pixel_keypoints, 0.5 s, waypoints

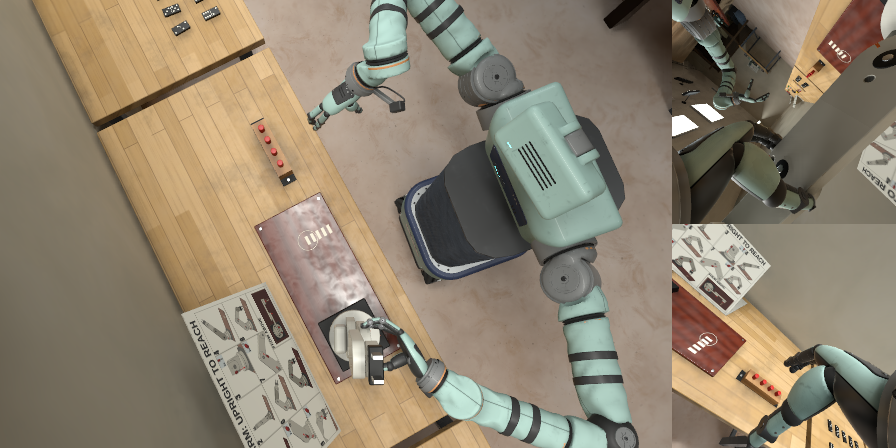R 2 -225 1003, 0 14 99, -94 33 -5, 81, tips 13 -10 103, 18 89 104, 3 90 105. L 60 238 918, -100 3 0, 3 99 -15, 66, tips 13 0 105, 18 -79 106, 3 -79 105. Base. Camera 2055, 0 -14 -99

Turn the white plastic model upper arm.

R500305500 L589654505535705502525651499t502463495i499524499m500513499 B500500500
